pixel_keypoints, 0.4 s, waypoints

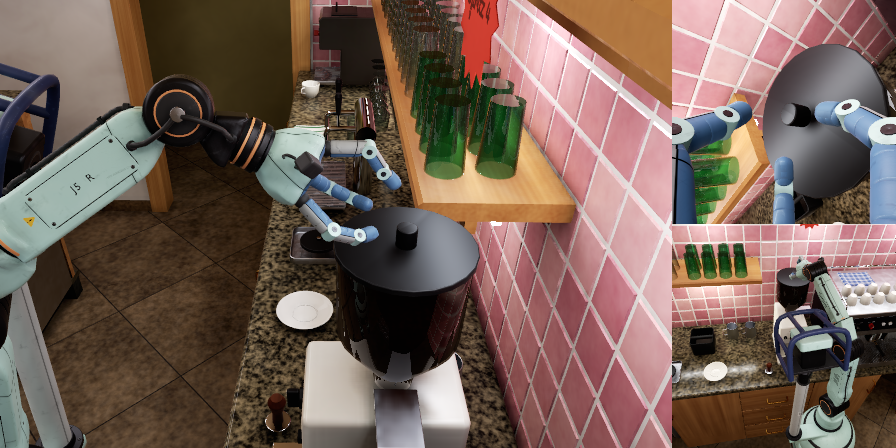R 45 -23 686, 86 41 31, -51 73 46, 59, tips 0 -38 146, 32 19 146, -32 19 146. Camera 1011, 1 -84 -55

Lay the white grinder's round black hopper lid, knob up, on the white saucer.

R490440541589463539552534540t500500500i500500501m500500501
